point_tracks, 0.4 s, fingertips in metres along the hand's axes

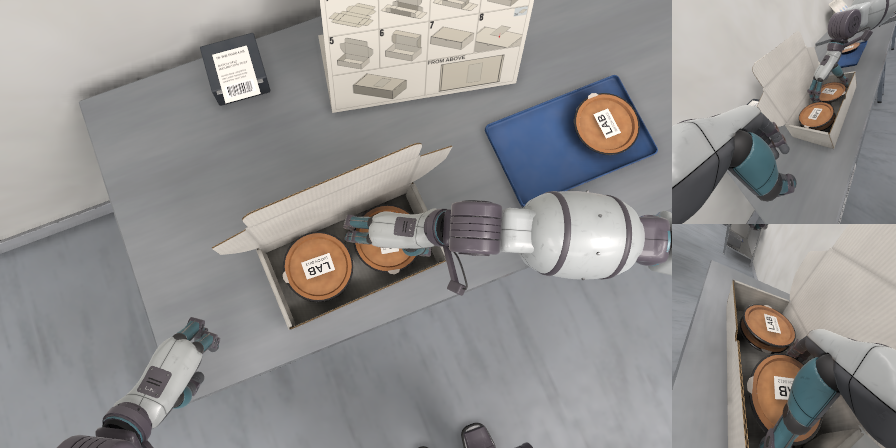R 104 37 1046, -2 17 99, -97 -24 2, 119, tips 22 -20 148, 30 134 151, 6 133 152. L -226 232 858, 10 14 99, -27 96 -10, 37, tips 21 -29 153, 30 -87 155, 6 -87 154. Base. Camera 1079, 0 -18 -98
0: (393.6, 232.3, 0.928)
1: (418.5, 249.0, 1.045)
2: (352.5, 232.9, 1.047)
3 thumb: (0.022, -0.020, 0.148)
4 index: (0.030, 0.134, 0.151)
5 middle: (0.006, 0.133, 0.152)
10: (171.1, 371.6, 0.740)
11: (195.5, 377.5, 0.855)
12: (205.8, 344.1, 0.861)
13 thumb: (0.021, -0.029, 0.153)
14 index: (0.030, -0.087, 0.155)
15 middle: (0.006, -0.087, 0.154)
base: (0.000, 0.000, 0.000)

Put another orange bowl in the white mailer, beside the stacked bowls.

0: (392.4, 234.3, 0.948)
1: (416.6, 250.2, 1.065)
2: (352.5, 234.5, 1.067)
3 thumb: (0.021, -0.010, 0.150)
4 index: (0.029, 0.118, 0.155)
5 middle: (0.006, 0.129, 0.153)
10: (171.2, 371.7, 0.740)
11: (195.7, 377.7, 0.855)
12: (205.9, 344.1, 0.861)
13 thumb: (0.021, -0.030, 0.153)
